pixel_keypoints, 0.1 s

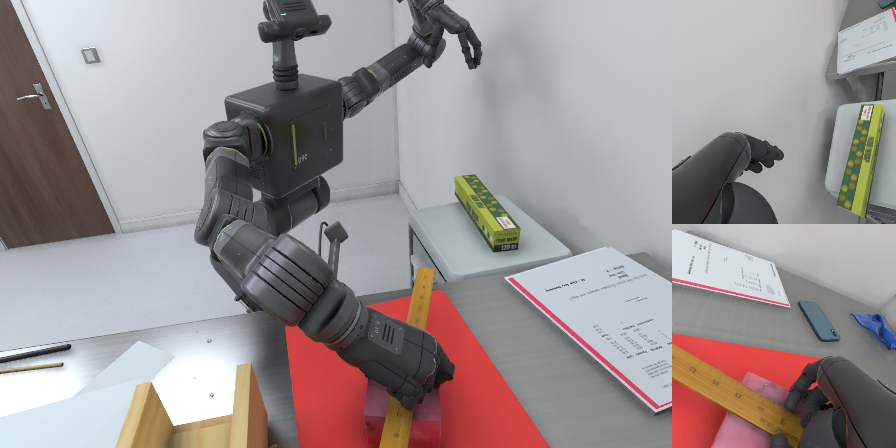R 88 198 508, 16 76 63, 95 4 -30, 14, tips 18 27 106, 18 66 108, 6 45 65, -10 42 57, -22 41 52. L 291 -408 1037, 11 86 50, -77 -24 59, 96, tips 15 12 123, 21 -106 124, 4 -106 125, -13 -107 122, -28 -104 102. Camera 560, -11 -86 -50

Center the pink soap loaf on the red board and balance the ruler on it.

R563649501557732500581739503t500501500i500499500m500500500r500500500l500500500 L614181500
